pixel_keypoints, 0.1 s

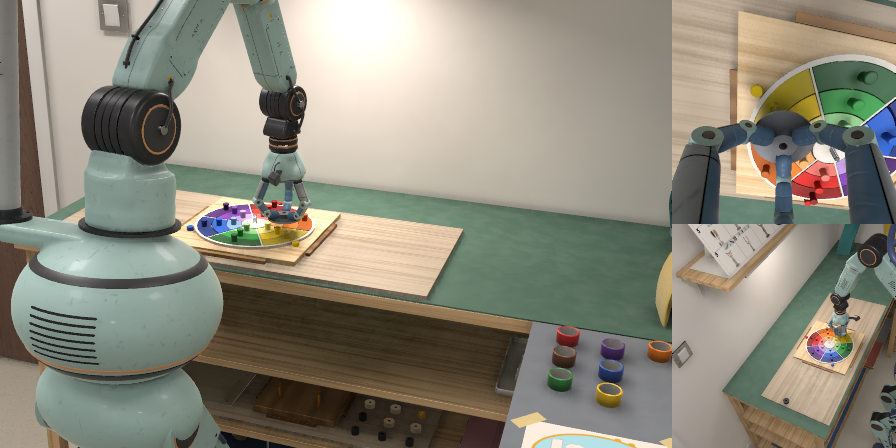R -111 -14 1877, -1 93 36, -78 -23 58, 22, tips 0 -20 132, 17 9 132, -16 9 132. Base. Camera 734, 2 -93 -36

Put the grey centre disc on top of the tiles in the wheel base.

R429401516435482520424478513t500504498i494497497m507497496
